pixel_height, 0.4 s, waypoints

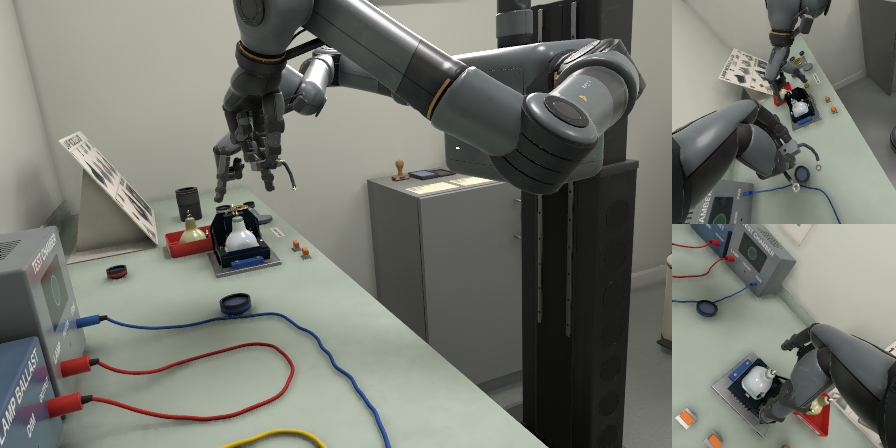R -198 178 967, -4 100 0, -85 -3 -53, 64, tips 17 -9 123, 28 100 126, 6 44 75, -13 40 67. L -112 94 748, 0 100 0, 57 0 -82, 15, tips 16 -30 123, 25 -61 124, 6 -62 124, -14 -43 56. Base. Camera 322, -3 26 96, 99 10 0

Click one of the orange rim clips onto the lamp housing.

R262189135501462498472t499524501i498484500m500500500r500500500 L265156228500498500486t503481494i500510496m500507497r500500500 B500500500
